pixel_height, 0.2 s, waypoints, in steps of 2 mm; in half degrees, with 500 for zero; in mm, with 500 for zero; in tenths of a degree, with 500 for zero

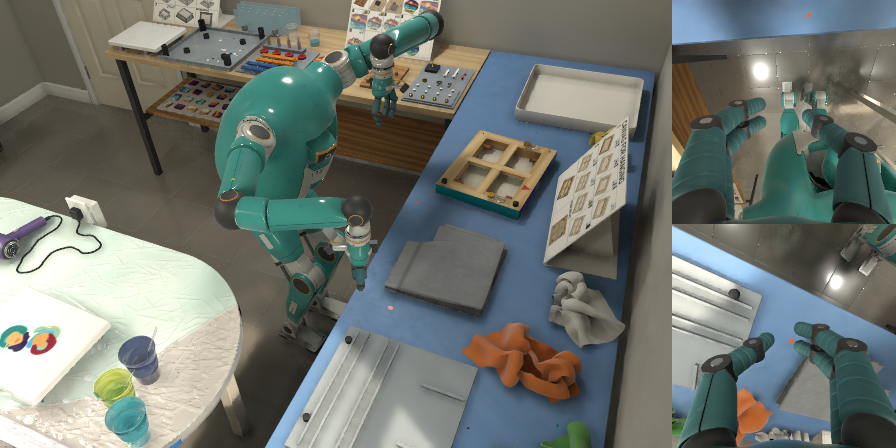R -11 1089 995, -1 100 1, -3 -1 100, 21, tips 0 -20 146, 12 19 147, -12 18 147. L 85 975 1573, 1 100 0, -53 1 -85, 40, tips 0 29 146, 12 -28 147, -12 -28 147. Base. Camera 2027, -4 67 74, 100 7 0

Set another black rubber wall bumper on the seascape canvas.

R349307452499517500499t500500500i500500500m500500500 L383116526500499501501t500500500i500500500m500500500 B499500500
